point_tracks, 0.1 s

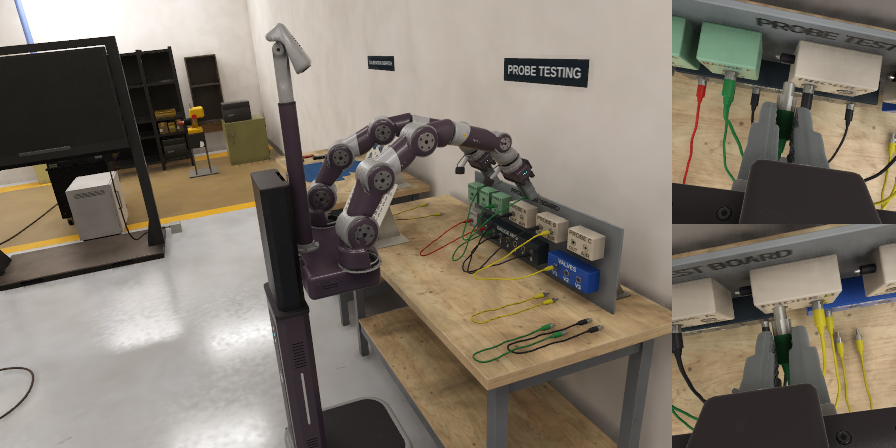R 624 -97 1593, 60 67 43, 30 31 -90, 13. L 563 -157 1771, 60 67 43, 29 31 -90, 13. Base. Camera 867, -10 -93 -35
0: (512.1, 166.0, 1.541)
1: (525.5, 191.7, 1.608)
2: (532.3, 194.3, 1.577)
10: (476.3, 154.5, 1.720)
11: (495.1, 180.2, 1.756)
12: (489.8, 178.0, 1.786)
base: (0.000, 0.000, 0.000)

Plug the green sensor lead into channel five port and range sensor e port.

0: (510.6, 167.4, 1.550)
1: (525.3, 193.3, 1.611)
2: (529.3, 194.9, 1.593)
10: (474.6, 154.4, 1.730)
11: (492.4, 179.5, 1.772)
12: (489.2, 178.2, 1.791)
